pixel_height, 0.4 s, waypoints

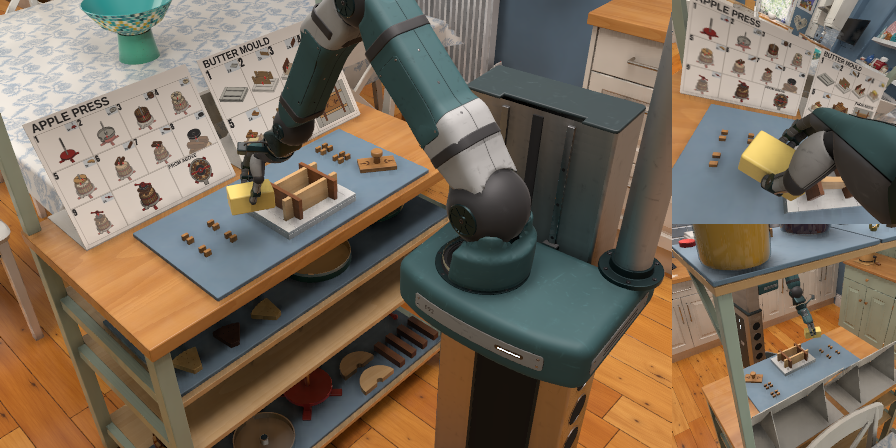R -214 810 1253, -30 95 -10, -30 0 95, 48, tips 15 13 124, 21 76 125, 4 76 125. Base. Camera 961, -3 59 81, 100 4 0

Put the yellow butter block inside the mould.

R249188152500500500486t501513499i500492499m500494499 B373492577
